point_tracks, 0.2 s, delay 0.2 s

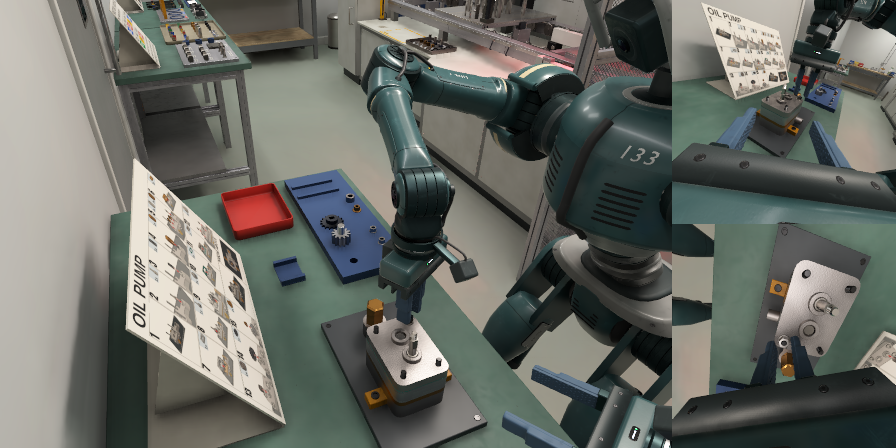R 113 132 712, 2 82 57, -63 45 -63, 20. L 231 210 554, -74 -25 62, 66 -44 61, 75. Base. Camera 631, -2 -82 -57
0: (414.3, 246.4, 0.644)
1: (415.0, 301.2, 0.725)
2: (401.1, 316.0, 0.699)
10: (643.7, 454.4, 0.479)
11: (543.0, 372.8, 0.583)
12: (510.9, 425.9, 0.525)
base: (0.000, 0.000, 0.000)

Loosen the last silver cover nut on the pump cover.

0: (413.5, 251.8, 0.649)
1: (411.9, 308.2, 0.726)
2: (402.9, 317.9, 0.709)
10: (644.0, 454.7, 0.480)
11: (543.2, 373.0, 0.583)
12: (511.2, 426.2, 0.525)
